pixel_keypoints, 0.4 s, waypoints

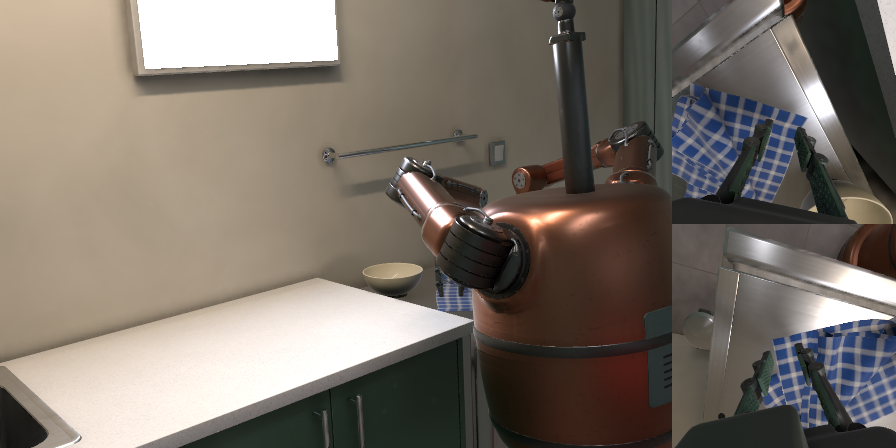R 577 129 2199, 7 98 19, -36 20 -91, 40. L 316 176 2038, 7 95 29, -99 4 12, 40. Camera 1494, -7 -98 -19

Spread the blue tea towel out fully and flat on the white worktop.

R692525499694580497691587501 L611554504601615505623614505
